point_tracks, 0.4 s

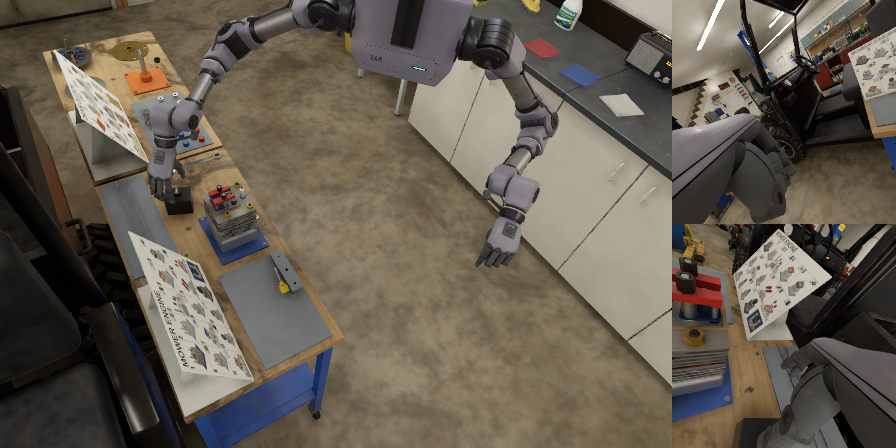R -502 -117 1451, 2 56 83, -24 81 -54, 85, tips 15 -2 125, 25 100 126, 5 97 125, -15 98 121, -38 92 108. L 391 106 1250, -31 78 55, 32 -46 83, 0, tips 21 -44 80, 20 -47 125, 5 -44 74, -11 -40 66, -27 -37 60. Base. Camera 1256, 9 -61 -78
0: (162.3, 160.1, 1.352)
1: (181.9, 173.3, 1.480)
2: (167.6, 198.8, 1.423)
3: (0.015, -0.002, 0.125)
4: (0.025, 0.100, 0.126)
5: (0.005, 0.097, 0.125)
6: (-0.015, 0.098, 0.121)
7: (-0.038, 0.092, 0.108)
10: (502.1, 228.1, 1.184)
11: (479.7, 260.3, 1.259)
12: (479.3, 264.3, 1.242)
13: (0.021, -0.044, 0.080)
14: (0.020, -0.047, 0.125)
15: (0.005, -0.044, 0.074)
16: (-0.011, -0.040, 0.066)
17: (-0.027, -0.037, 0.060)
base: (0.000, 0.000, 0.000)

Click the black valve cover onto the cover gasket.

0: (164.7, 160.7, 1.396)
1: (177.1, 173.8, 1.524)
2: (171.2, 199.0, 1.464)
3: (0.015, -0.004, 0.124)
4: (0.025, 0.099, 0.125)
5: (0.005, 0.098, 0.125)
6: (-0.016, 0.098, 0.121)
7: (-0.039, 0.096, 0.106)
10: (502.1, 228.1, 1.184)
11: (479.8, 260.3, 1.259)
12: (479.3, 264.3, 1.242)
13: (0.021, -0.045, 0.081)
14: (0.021, -0.047, 0.125)
